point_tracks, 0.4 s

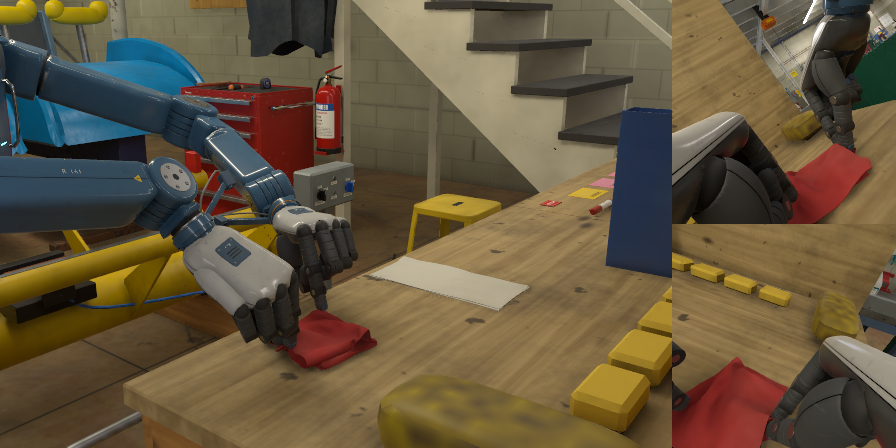R -79 167 1041, 25 83 50, 77 14 -62, 0, tips 22 55 178, 24 74 179, 9 62 90, -14 59 80, -31 59 72. L -25 126 1159, 29 92 -27, -40 38 84, 0, tips 30 -63 114, 24 -68 177, 9 -62 106, -14 -57 94, -32 -55 85. Camera 1345, -1 -96 -28
0: (258.0, 271.1, 0.980)
1: (277.4, 333.4, 1.047)
2: (287.1, 336.6, 1.034)
3: (0.022, 0.055, 0.178)
4: (0.024, 0.074, 0.179)
5: (0.009, 0.062, 0.090)
6: (-0.014, 0.059, 0.080)
7: (-0.031, 0.059, 0.072)
10: (300.3, 232.4, 1.192)
11: (317.9, 300.6, 1.167)
12: (322.5, 297.2, 1.150)
13: (0.030, -0.063, 0.114)
14: (0.024, -0.068, 0.177)
15: (0.009, -0.062, 0.106)
16: (-0.014, -0.057, 0.094)
17: (-0.032, -0.055, 0.085)

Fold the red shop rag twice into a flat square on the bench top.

0: (258.2, 267.6, 0.979)
1: (277.6, 330.2, 1.046)
2: (287.3, 333.4, 1.033)
3: (0.022, 0.068, 0.174)
4: (0.026, 0.062, 0.174)
5: (0.009, 0.064, 0.089)
6: (-0.014, 0.062, 0.079)
7: (-0.031, 0.060, 0.072)
10: (300.5, 232.4, 1.192)
11: (318.0, 300.6, 1.167)
12: (322.6, 297.2, 1.150)
17: (-0.031, -0.055, 0.085)
